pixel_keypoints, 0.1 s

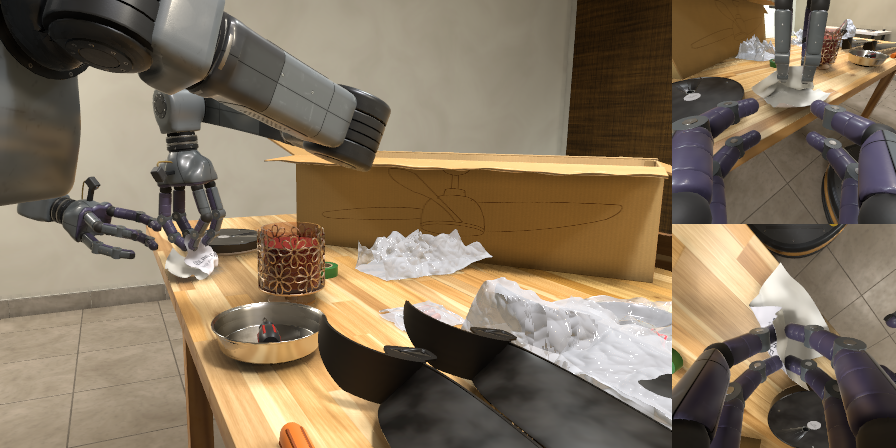R -281 32 1103, 9 98 15, -94 3 35, 0, tips 22 -9 175, 22 10 175, -22 8 175, -22 -11 175. L -410 33 1163, 92 31 -22, -28 17 -94, 60, tips 22 40 176, 22 -39 176, -22 -39 176, -22 39 176. Camera 296, 0 -98 -18

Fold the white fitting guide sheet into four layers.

R353424496372515492348515503t500480500i500519501m500522501r500482501 L259495500293527497318516502t500500500i500500500m500500500r500500500
